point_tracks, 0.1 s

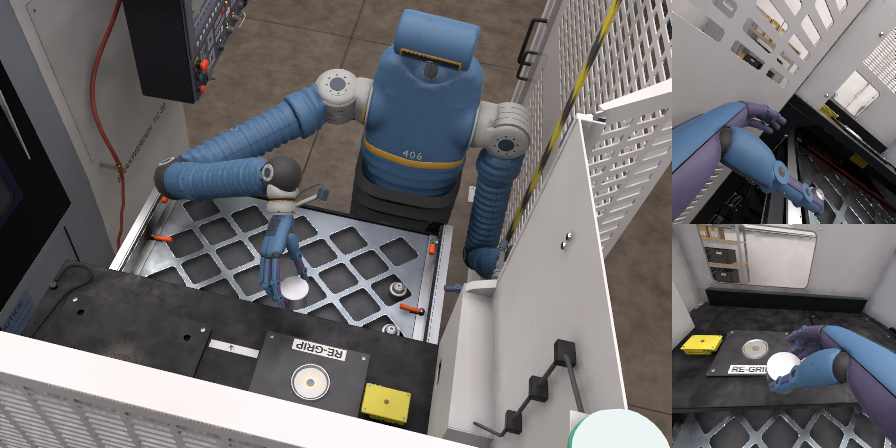R -71 122 1375, 43 81 40, -58 59 -57, 68, tips 6 32 147, 24 126 137, 7 103 142, -11 100 137. L 308 215 1581, -95 26 -17, -30 -72 62, 116, tips 15 27 139, 23 -111 142, 6 -111 142, -11 -111 137. Camera 1460, 7 -62 -78
0: (276.5, 235.0, 1.327)
1: (314.3, 266.6, 1.400)
2: (289.8, 292.4, 1.350)
3: (0.006, 0.032, 0.147)
4: (0.024, 0.126, 0.137)
5: (0.007, 0.103, 0.142)
6: (-0.011, 0.100, 0.137)
10: (501.8, 295.6, 1.601)
11: (447.0, 287.4, 1.623)
12: (470.1, 331.4, 1.539)
13: (0.015, 0.027, 0.139)
14: (0.023, -0.111, 0.142)
15: (0.006, -0.111, 0.142)
16: (-0.011, -0.111, 0.137)

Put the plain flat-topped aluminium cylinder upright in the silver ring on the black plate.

0: (282.2, 255.3, 1.310)
1: (316.0, 293.6, 1.371)
2: (291.5, 312.6, 1.333)
3: (0.011, 0.066, 0.139)
5: (0.006, 0.088, 0.142)
6: (-0.009, 0.083, 0.137)
10: (501.9, 295.6, 1.601)
11: (447.0, 287.4, 1.623)
12: (470.1, 331.4, 1.539)
